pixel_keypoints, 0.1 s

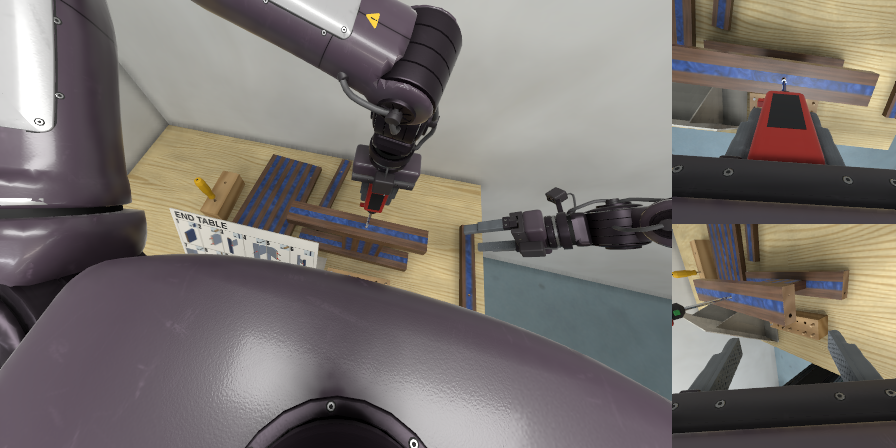R 330 34 524, -68 15 71, 69 46 56, 86. L 87 -59 482, 0 42 91, 98 19 -8, 42. Base. Camera 791, 0 -43 -90

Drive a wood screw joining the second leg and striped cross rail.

R708510500631504500646533500 L548410536549467528526460527 B500500500
